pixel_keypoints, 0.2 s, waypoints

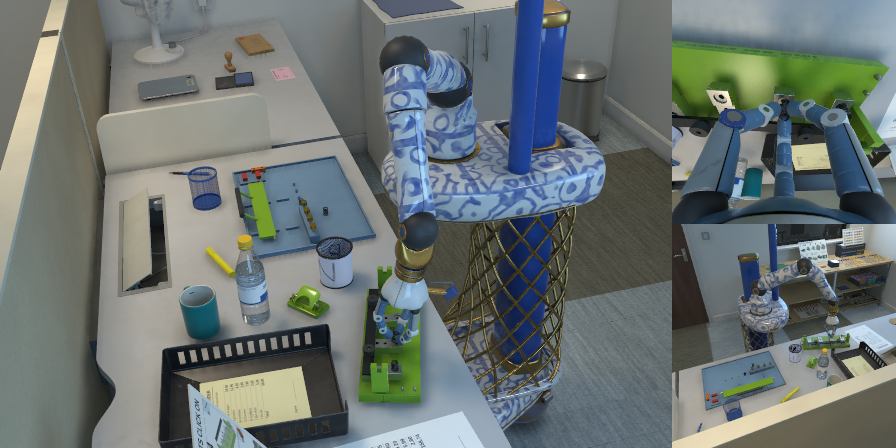R 122 220 1559, -12 83 54, -49 42 -76, 10, tips 0 -13 147, 12 6 146, -11 7 147. Base. Camera 1106, -6 -84 -54

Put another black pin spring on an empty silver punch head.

R569592501561658499557665503t500505498i495498498m506497497 B500500500
